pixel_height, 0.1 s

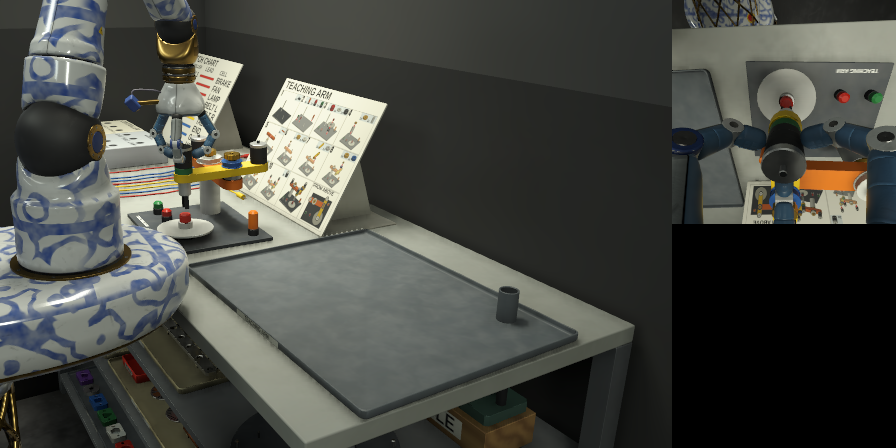R -281 333 1331, 1 100 0, -1 0 100, 35, tips 0 -26 131, 24 11 131, -22 13 131. Base. Camera 499, 1 32 95, 100 -3 0

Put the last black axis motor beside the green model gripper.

R183159166500500500506t500497501i502502501m497502501 B500500500
